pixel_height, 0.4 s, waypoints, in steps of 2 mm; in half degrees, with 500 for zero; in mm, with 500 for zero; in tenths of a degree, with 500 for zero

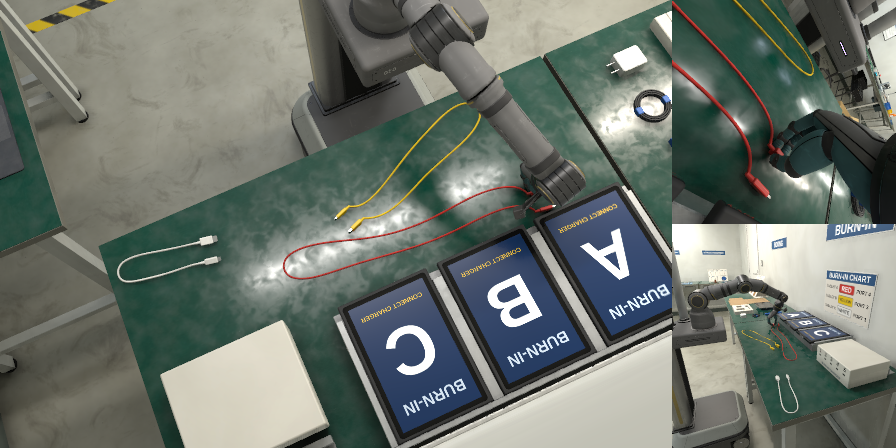R 310 1287 516, 25 96 -14, -27 21 94, 4, tips 13 31 103, 20 48 104, 5 48 104. Base. Camera 2081, -6 94 33, 100 7 0

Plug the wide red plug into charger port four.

R535189399500500500496t501515495i498492498m499494497 B500500499
